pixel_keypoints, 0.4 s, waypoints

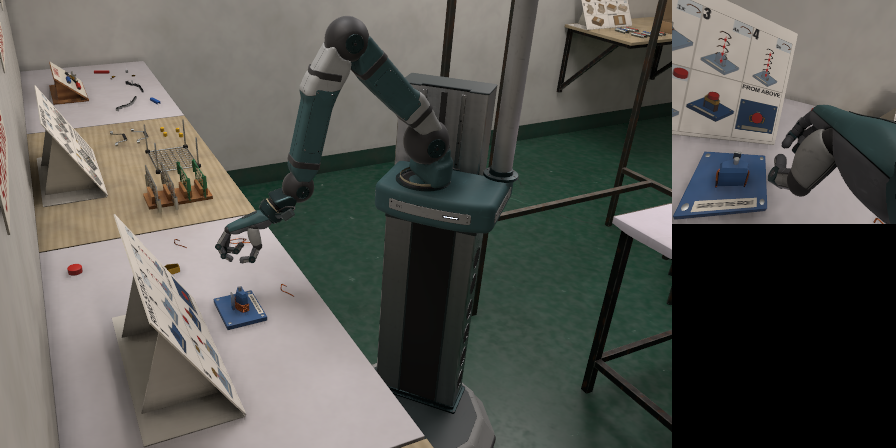R -239 94 1550, -18 98 9, -98 -18 -4, 5, tips 18 32 106, 18 61 108, 6 44 74. Base. Camera 916, 2 -88 -47

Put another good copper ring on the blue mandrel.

R418461551405528555397524555t500505498i501495497m500500498 B500500500
